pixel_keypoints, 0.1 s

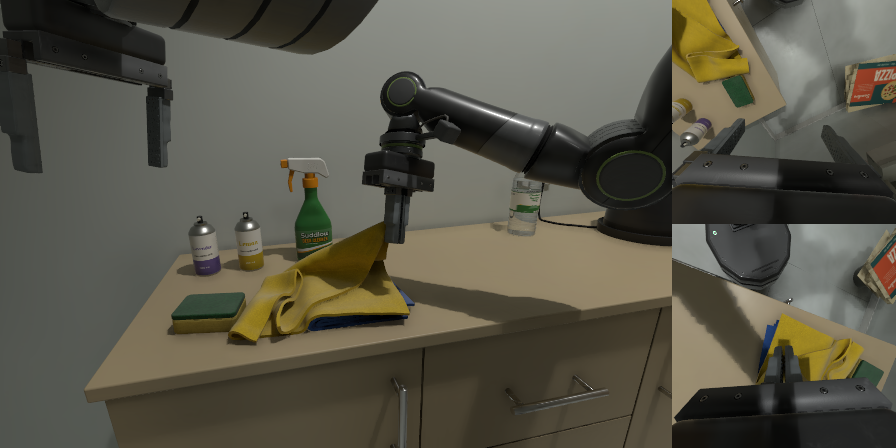R 91 18 510, -7 100 1, -81 -5 -59, 3. L -224 -65 319, -11 96 25, -38 19 -91, 110. Camera 286, -4 -96 -29

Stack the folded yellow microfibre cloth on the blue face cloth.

R561425491568542477555544470 L259191501
